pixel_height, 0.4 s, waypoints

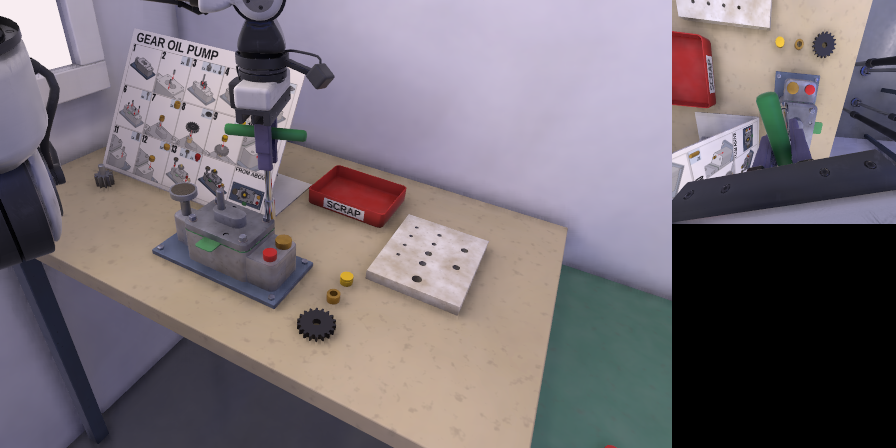R -78 320 607, 4 100 -3, -16 -2 -99, 16. Base. Camera 517, 4 58 81, 100 -7 0

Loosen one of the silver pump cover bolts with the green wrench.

R268158196499485501485
